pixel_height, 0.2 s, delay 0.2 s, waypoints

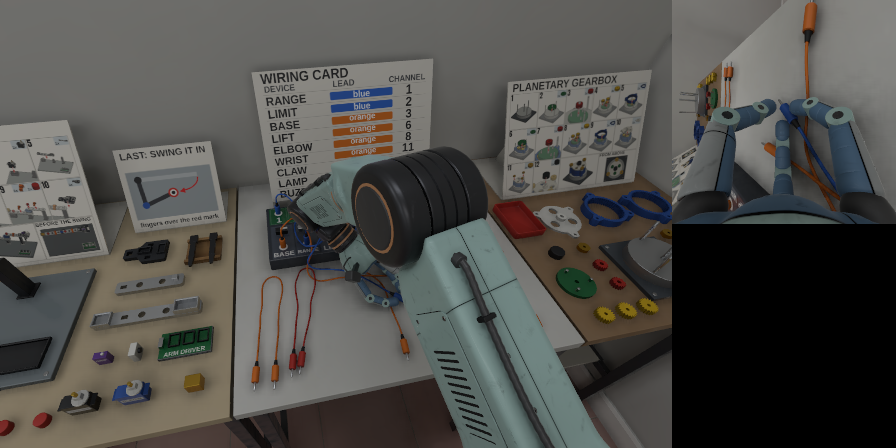R 129 581 365, 71 56 -43, -48 83 29, 20, tips 0 -19 147, 15 7 146, -16 7 146. Base. Camera 598, 0 72 70, 100 0 0

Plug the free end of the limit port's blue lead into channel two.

R398293015500500500480t500500499i484493492m516493492 B499500500
